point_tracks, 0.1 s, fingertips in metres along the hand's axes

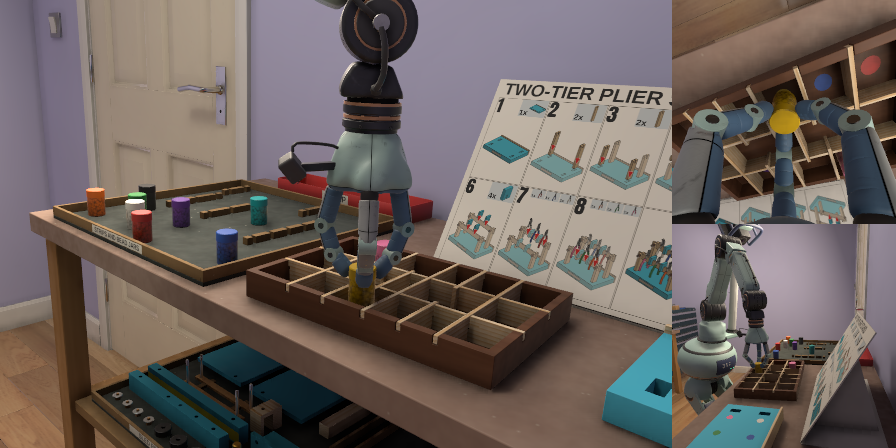R 30 48 652, -4 97 26, 1 -26 97, 24, tips 0 -20 146, 18 10 146, -17 9 146. Base. Camera 280, 4 -96 -26
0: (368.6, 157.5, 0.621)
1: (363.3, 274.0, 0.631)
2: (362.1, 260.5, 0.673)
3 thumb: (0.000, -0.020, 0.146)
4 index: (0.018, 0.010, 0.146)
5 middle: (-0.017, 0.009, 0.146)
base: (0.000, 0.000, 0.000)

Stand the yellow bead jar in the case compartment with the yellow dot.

0: (368.1, 164.2, 0.623)
1: (362.8, 277.8, 0.639)
2: (362.0, 268.5, 0.668)
3 thumb: (0.000, -0.011, 0.142)
4 index: (0.006, 0.003, 0.140)
5 middle: (-0.006, 0.003, 0.141)
